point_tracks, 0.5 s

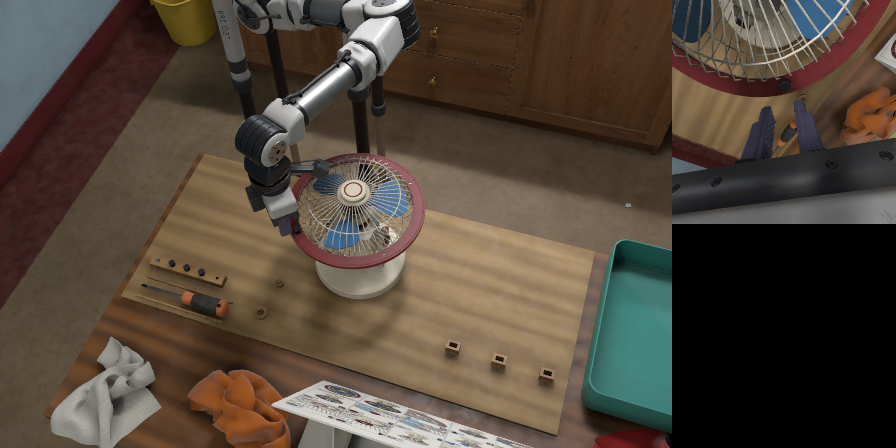R -97 -3 1295, 8 56 82, 38 75 -55, 23. Base. Camera 1297, -8 -56 -83
0: (271.0, 181.0, 1.196)
1: (277.1, 212.7, 1.307)
2: (285.3, 230.7, 1.283)
base: (0.000, 0.000, 0.000)

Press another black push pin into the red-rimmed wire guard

0: (238.6, 185.7, 1.217)
1: (249.4, 214.3, 1.330)
2: (252.8, 236.0, 1.303)
